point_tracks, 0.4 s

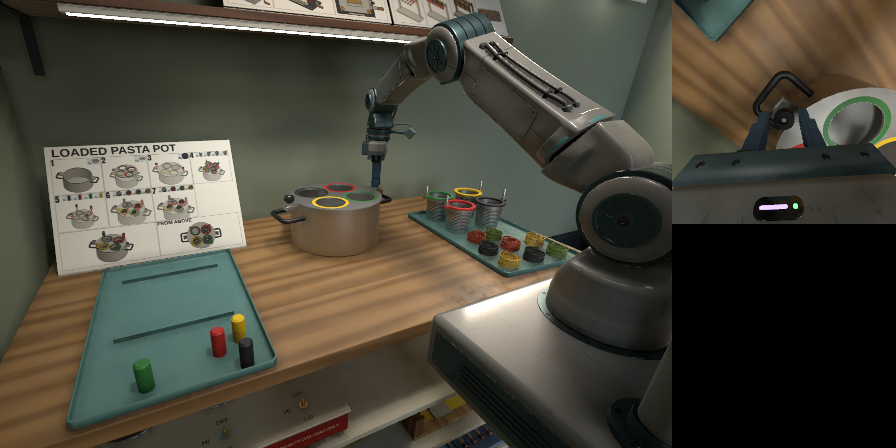R 118 -128 1044, -2 92 38, -20 37 -91, 37. Base. Camera 1308, 2 -92 -38
0: (377.6, 138.8, 0.998)
1: (375.8, 177.4, 1.070)
2: (374.0, 182.4, 1.018)
base: (0.000, 0.000, 0.000)

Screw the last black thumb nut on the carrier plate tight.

0: (378.0, 138.8, 0.999)
1: (368.2, 177.9, 1.064)
2: (382.3, 182.1, 1.024)
